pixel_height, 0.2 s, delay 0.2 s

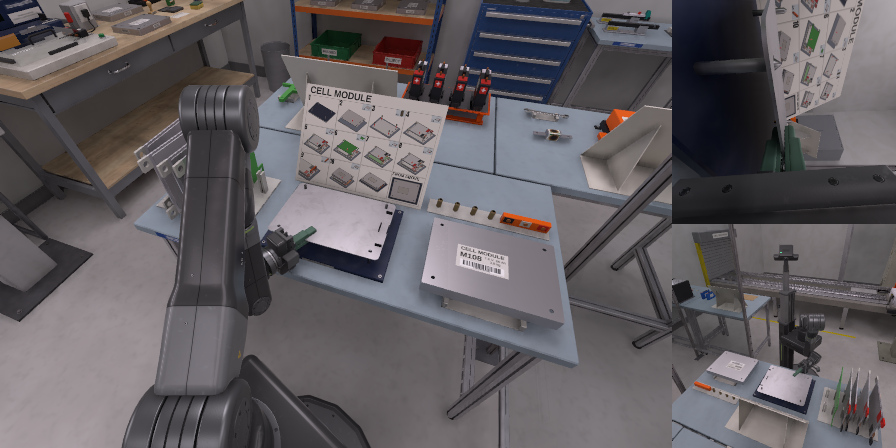R -66 617 529, 71 7 71, 3 -100 7, 2. Base. Head -50 48. Camera 667, 0 74 67, 100 0 0

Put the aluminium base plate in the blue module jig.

R310232051499500499515 B500500500 E500500
